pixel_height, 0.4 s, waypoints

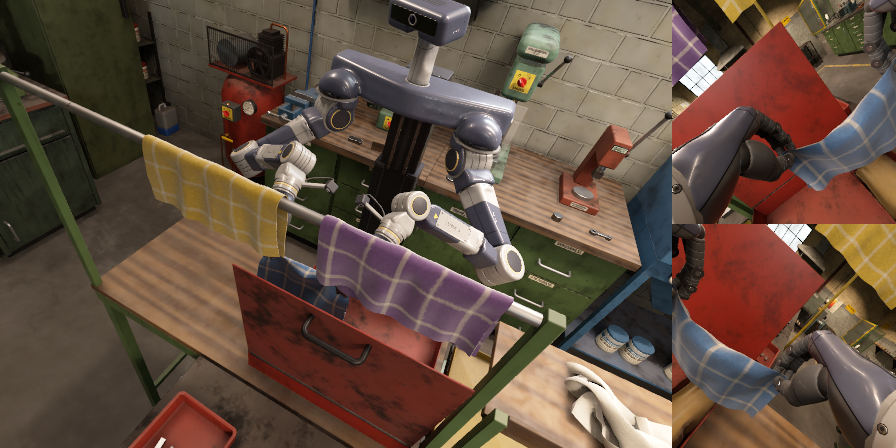R -60 618 573, -12 91 -41, -24 -43 -87, 0, tips 16 42 123, 24 55 124, 6 54 124, -10 43 56, -22 42 51. L 113 619 485, -26 90 -34, 55 43 72, 0, tips 16 -41 123, 24 -54 125, 7 -51 124, -10 -43 56, -22 -42 51. Base. Camera 873, 10 66 74, 99 -15 0

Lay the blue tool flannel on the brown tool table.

R268250255500500500500t501513494i498493497m500494497r500500500l500500500 L342288254500500500501t501483493i498509496m499507496r499500500l500500500 B500516500
